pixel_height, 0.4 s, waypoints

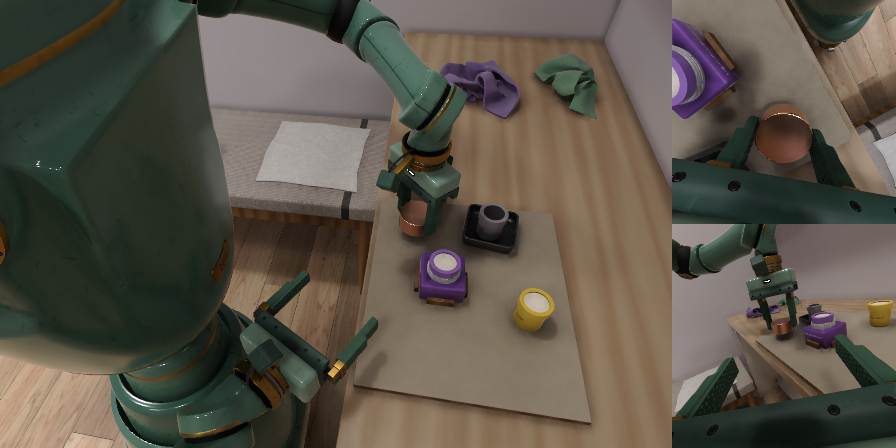R -22 526 329, 64 0 77, 77 0 -64, 110. L 113 550 510, 0 100 -1, -54 1 84, 57. Base. Camera 601, -3 74 67, 100 4 0

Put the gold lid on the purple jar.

L420201089500496501490
